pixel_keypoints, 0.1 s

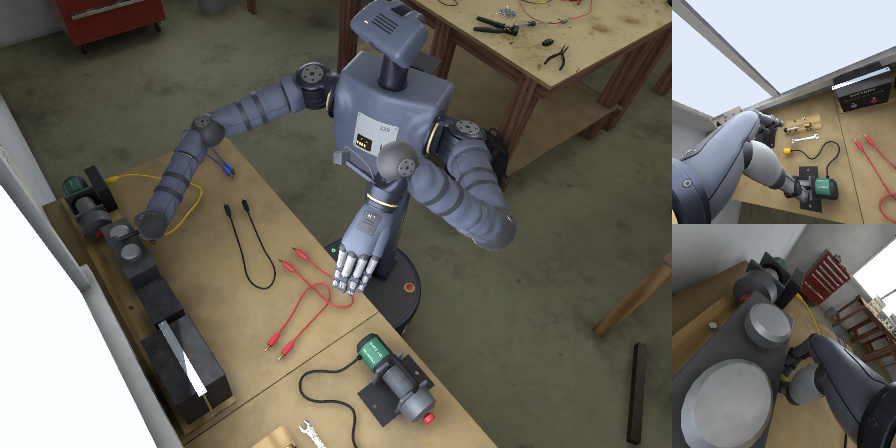R -553 44 1431, -8 56 82, -53 -72 44, 7, tips 13 35 123, 21 57 126, 6 57 125, -11 43 56, -22 42 51. L 34 75 940, -5 61 79, 49 -67 55, 96, tips 15 12 123, 21 -106 124, 4 -106 125, -13 -107 122, -28 -104 102. Base. Camera 1248, 5 -61 -79

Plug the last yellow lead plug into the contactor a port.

R302486501314526501312520498t512530486i499480491m499486493r500500500l501500501 L520500500529526500501589500 B500500500
